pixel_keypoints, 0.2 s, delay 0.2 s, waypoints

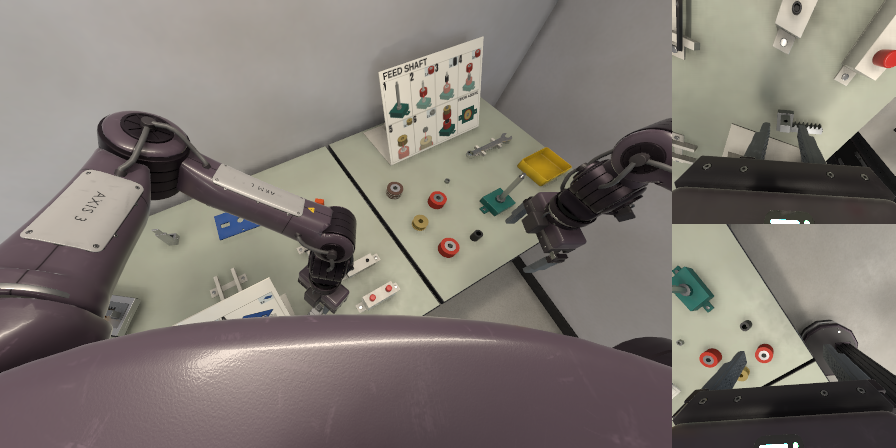R 417 43 583, 0 48 88, 1 88 -48, 110. L -42 197 651, -14 61 78, 76 57 -31, 39. Base. Camera 725, 0 -48 -88

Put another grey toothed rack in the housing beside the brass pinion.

R723486500673490500694568500 L486591535491632529474610529 B500500500
